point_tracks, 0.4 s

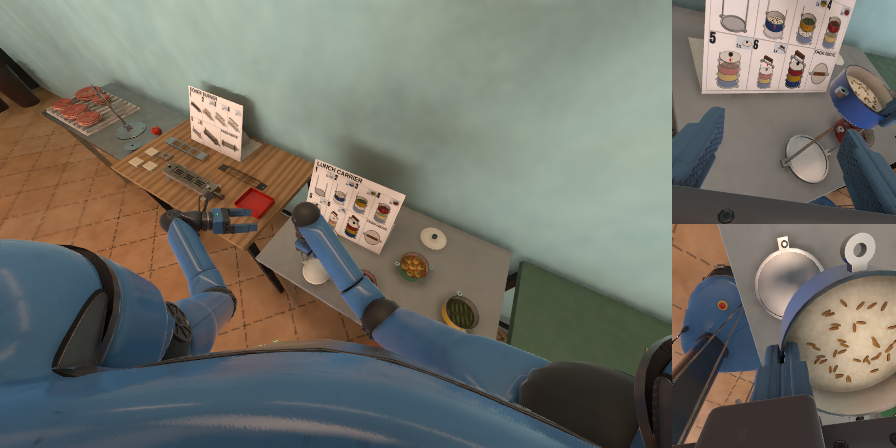R -81 99 786, 0 54 84, 53 -71 46, 4. L -309 -16 810, 84 -4 54, 48 52 -71, 94. Base. Camera 1758, 0 -54 -84
0: (308.7, 234.0, 0.685)
1: (310.1, 253.8, 0.781)
2: (313.9, 248.6, 0.792)
10: (211.9, 219.8, 0.746)
11: (253.0, 227.1, 0.770)
12: (246.5, 211.1, 0.851)
base: (0.000, 0.000, 0.000)

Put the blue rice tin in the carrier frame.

0: (299.8, 241.5, 0.679)
1: (302.8, 259.8, 0.776)
2: (306.2, 255.2, 0.785)
10: (211.9, 219.8, 0.746)
11: (253.1, 227.1, 0.770)
12: (246.5, 211.1, 0.851)
